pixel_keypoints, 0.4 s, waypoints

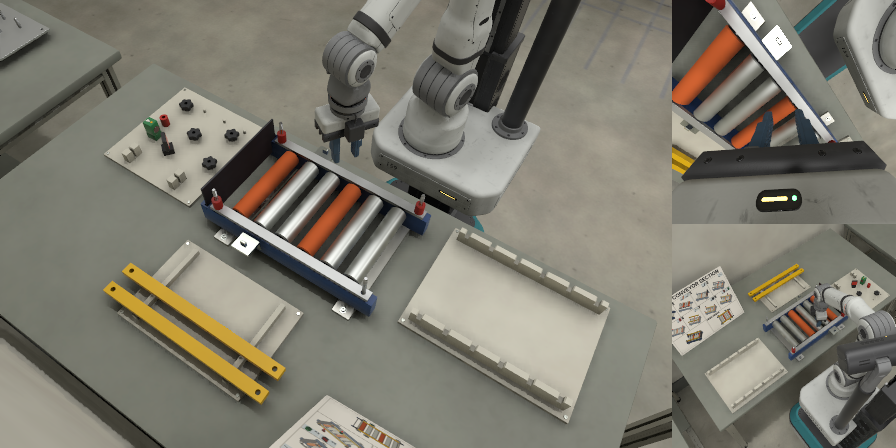R 19 -142 980, -2 55 83, 92 -32 23, 32. Base. Camera 1722, 2 -54 -84

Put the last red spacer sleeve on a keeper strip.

R430278537423351535448343532 B500500500
